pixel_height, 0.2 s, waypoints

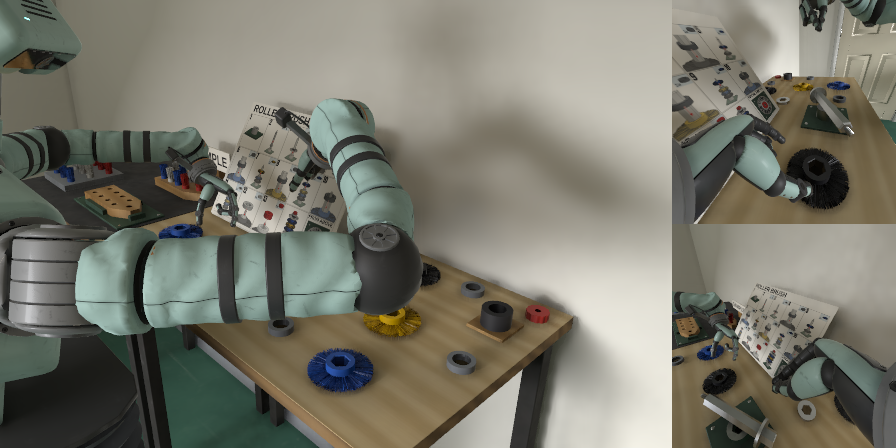R -70 314 904, -59 78 21, 35 1 94, 0, tips 10 36 104, 15 41 105, 5 37 57. L -254 466 1099, -8 77 -64, -99 0 12, 41, tips 13 -3 104, 13 -76 105, 5 -37 62. Base. Camera 537, 0 39 92, 100 0 0

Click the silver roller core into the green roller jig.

R290187216494498493500t504510496i501491496m501500501 L216220071t500500500i500500500m500500501 B500500500
